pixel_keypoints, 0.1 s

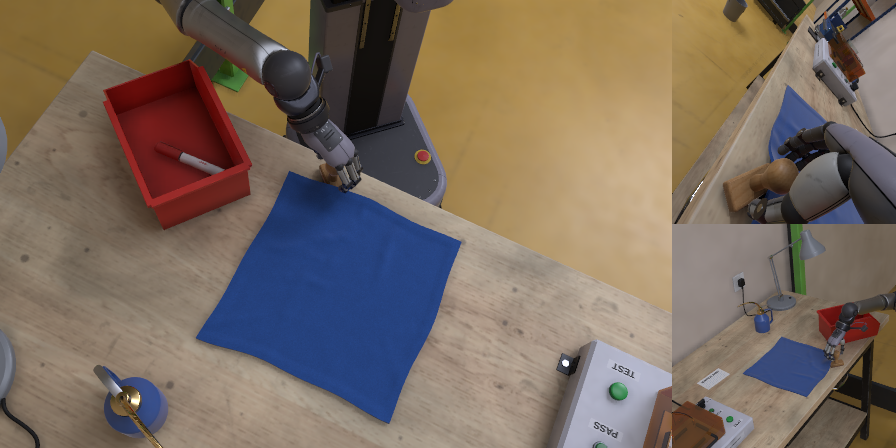R 0 -95 1125, -6 38 92, 76 62 -21, 53, tips 13 7 104, 17 72 106, 3 71 105, -11 72 102. Camera 1054, 6 -38 -92

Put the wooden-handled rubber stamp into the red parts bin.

R504357500485396499514430501t500506500i501497500m501496500r500495500
